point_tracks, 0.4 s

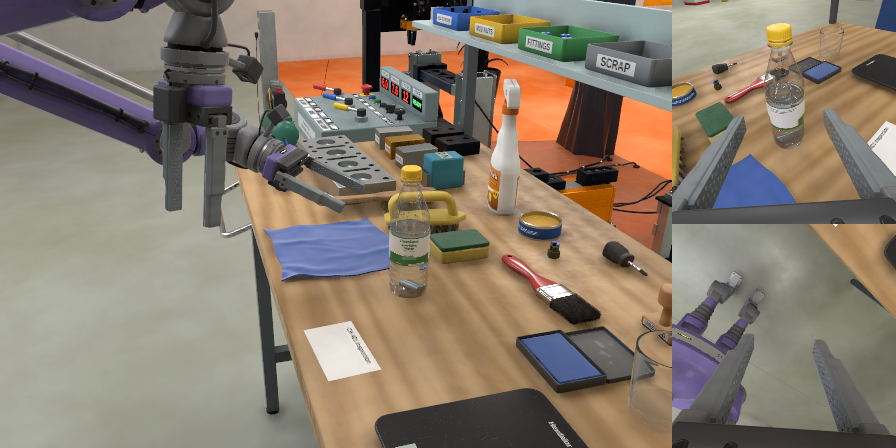R -161 -18 698, -9 95 30, 74 26 -61, 60. L 18 -47 1020, 87 44 -20, -39 38 -84, 80. Camera 1415, -2 -91 -41
0: (193.4, 98.2, 0.662)
1: (170.4, 197.9, 0.723)
2: (213.8, 215.7, 0.674)
10: (283.3, 163.0, 1.044)
11: (334.3, 205.1, 0.978)
12: (357.0, 184.2, 1.062)

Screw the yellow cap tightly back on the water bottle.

0: (193.9, 98.3, 0.663)
1: (170.9, 198.0, 0.723)
2: (214.3, 215.7, 0.674)
10: (279.2, 159.7, 1.044)
11: (329.8, 201.5, 0.978)
12: (353.0, 181.0, 1.062)
